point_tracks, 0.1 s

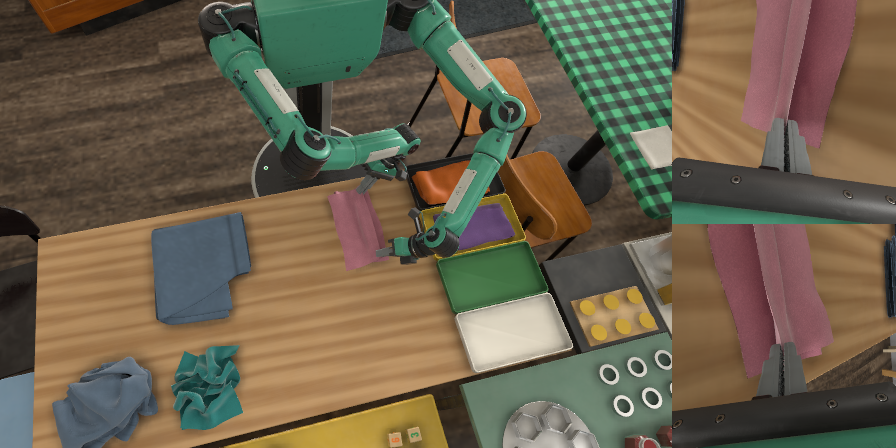R 80 -107 1427, -57 66 49, -71 -11 -69, 3. L 133 86 1346, -69 20 69, 72 11 69, 3. Base. Camera 1293, 3 -41 -91
0: (384.6, 160.8, 1.369)
1: (363.1, 189.4, 1.435)
2: (358.2, 188.3, 1.419)
10: (413.4, 245.6, 1.263)
11: (382.8, 252.5, 1.354)
12: (377.8, 252.0, 1.338)
base: (0.000, 0.000, 0.000)

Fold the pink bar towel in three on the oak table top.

0: (387.0, 161.4, 1.376)
1: (365.2, 189.8, 1.441)
2: (360.3, 188.6, 1.425)
10: (416.2, 246.1, 1.270)
11: (385.2, 252.9, 1.360)
12: (380.2, 252.3, 1.344)
